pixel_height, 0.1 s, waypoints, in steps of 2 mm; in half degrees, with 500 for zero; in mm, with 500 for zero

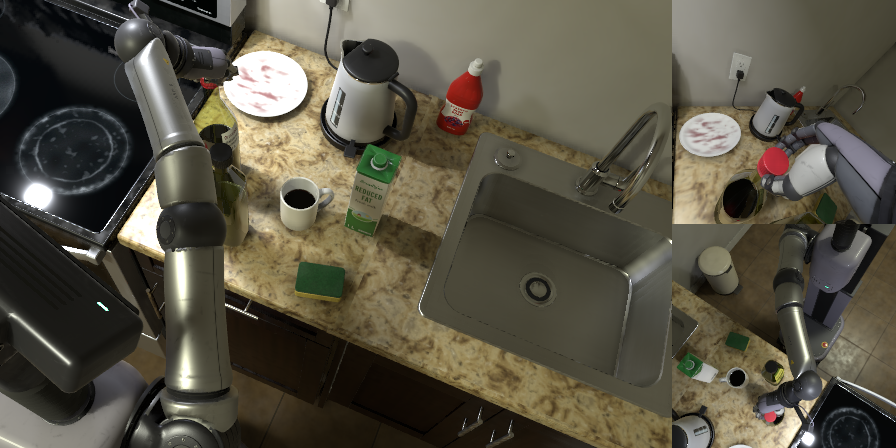R -140 861 745, -8 94 32, 97 0 23, 31, tips 12 17 104, 20 61 105, 5 60 105, -9 36 47. Camera 2091, 8 88 47, 100 -9 0

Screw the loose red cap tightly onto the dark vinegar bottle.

R210072617511458504520t501487500i500512500m500513500r500499504
